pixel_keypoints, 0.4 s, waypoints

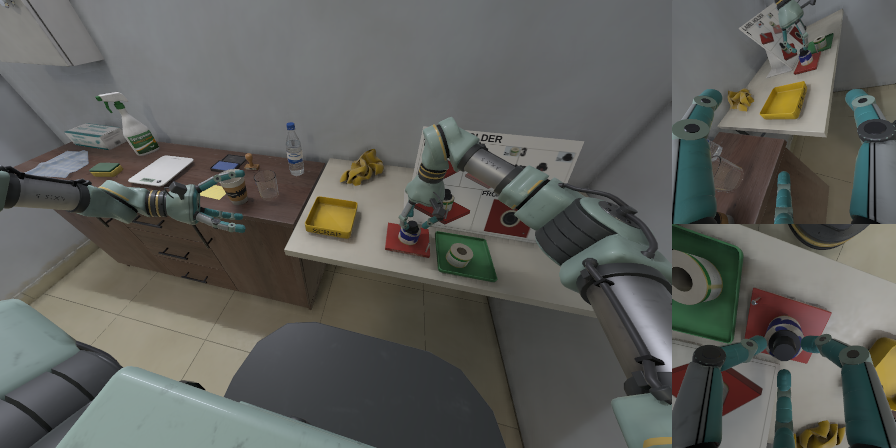R 224 -9 642, 0 70 72, -89 -33 31, 46, tips 0 -31 146, 26 15 146, -27 16 146. L -250 -45 577, 91 0 42, 31 68 -67, 142, tips 0 82 147, 71 -41 147, -71 -41 147. Base. Camera 545, 0 -69 -72

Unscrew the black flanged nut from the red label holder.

R587449515588504511562492514t500501500i500500500m500500500 L348470500403505501402445500 B500501500
